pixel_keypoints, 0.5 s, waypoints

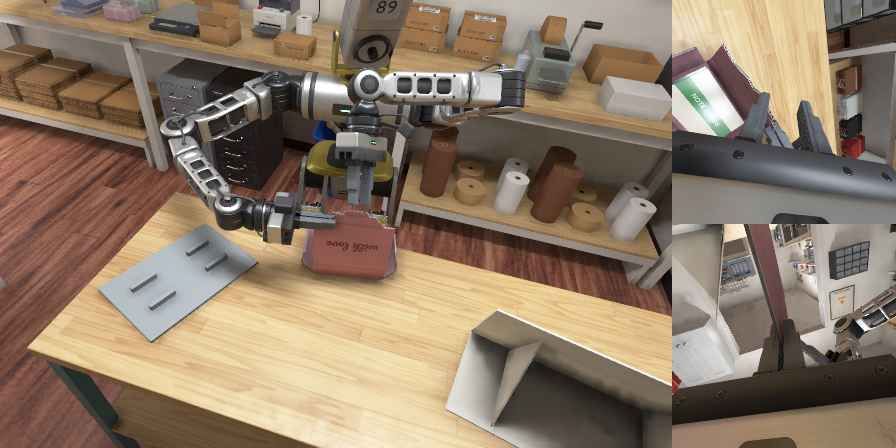R -12 -4 840, 99 10 0, 7 -68 73, 2. L 46 -49 787, -5 99 12, -59 7 -80, 33. Base. Camera 750, 7 -73 -68

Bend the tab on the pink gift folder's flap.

R436487501493500504494492498 L526378448519476493527464490 B500500500
